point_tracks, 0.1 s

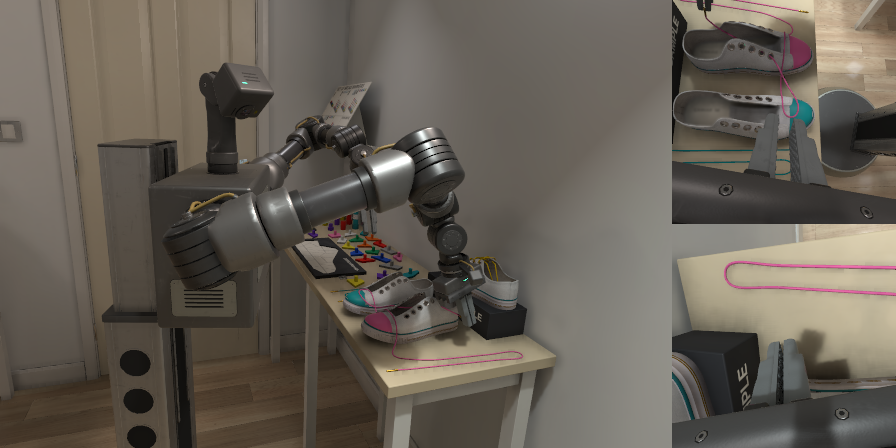R 306 220 981, 30 93 22, -85 37 -39, 2. L 91 14 1143, 7 93 -36, -99 3 -13, 12. Base. Camera 507, 4 -97 -25
0: (455.3, 271.4, 0.955)
1: (471.3, 316.2, 0.985)
2: (464.2, 320.6, 0.977)
10: (364.3, 188.2, 1.186)
11: (362.8, 228.5, 1.140)
12: (374.6, 228.2, 1.145)
base: (0.000, 0.000, 0.000)

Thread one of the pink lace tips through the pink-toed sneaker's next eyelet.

0: (466.7, 279.7, 0.948)
1: (484.7, 330.1, 0.951)
2: (479.1, 333.3, 0.940)
10: (364.1, 187.7, 1.187)
11: (362.4, 227.9, 1.141)
12: (374.2, 227.7, 1.146)
